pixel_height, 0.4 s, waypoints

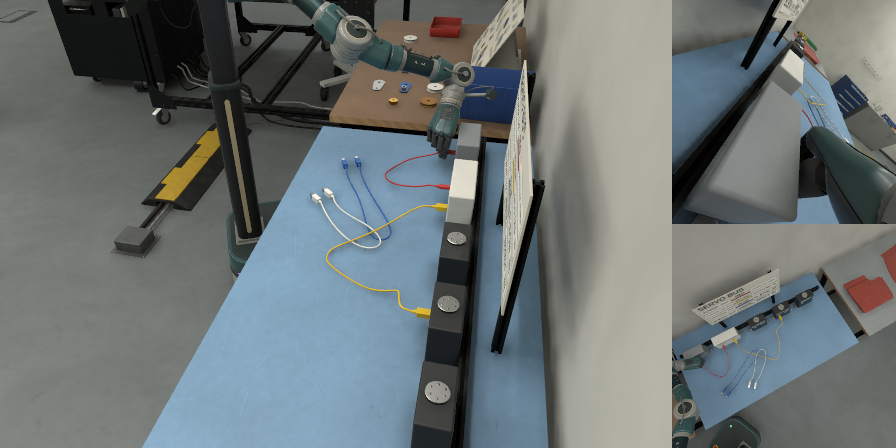R 285 812 1313, -7 100 -5, -38 -7 -92, 0, tips 7 50 120, 17 48 123, 7 45 63, -10 43 56, -22 42 51. Base. Camera 845, -2 63 78, 100 3 0

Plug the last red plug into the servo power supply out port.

R443153035500497498500t507484503i499512501m500499508r500499505l500499504 B500500501
